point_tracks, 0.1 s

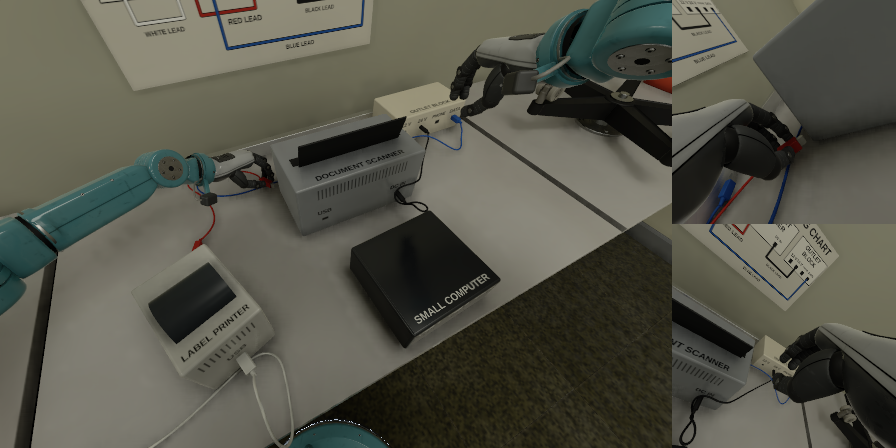R 203 -171 417, -5 39 92, -17 -91 38, 23, tips 18 51 120, 21 89 126, 4 88 125. L -184 -95 669, 31 43 85, -51 83 -23, 4, tips 19 -53 118, 26 -73 125, 3 -72 124. Base. Head 0 52. Camera 492, 0 -61 -79
0: (520.4, 29.0, 0.307)
1: (472.7, 121.8, 0.409)
2: (462.9, 100.5, 0.426)
3: (0.018, 0.051, 0.120)
4: (0.021, 0.089, 0.126)
5: (0.004, 0.088, 0.125)
10: (228.1, 152.7, 0.567)
11: (256.8, 188.2, 0.666)
12: (262.5, 180.3, 0.672)
13: (0.019, -0.053, 0.118)
14: (0.026, -0.073, 0.125)
15: (0.003, -0.072, 0.124)
base: (0.000, 0.000, 0.000)
head: (0.001, 0.908)

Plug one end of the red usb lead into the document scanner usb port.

0: (520.6, 28.9, 0.307)
1: (472.9, 121.8, 0.409)
2: (463.0, 100.4, 0.425)
5: (0.004, 0.089, 0.126)
10: (219.7, 147.6, 0.548)
11: (248.4, 185.9, 0.647)
12: (252.9, 179.2, 0.654)
13: (0.017, -0.075, 0.104)
14: (0.024, -0.059, 0.122)
15: (0.004, -0.057, 0.118)
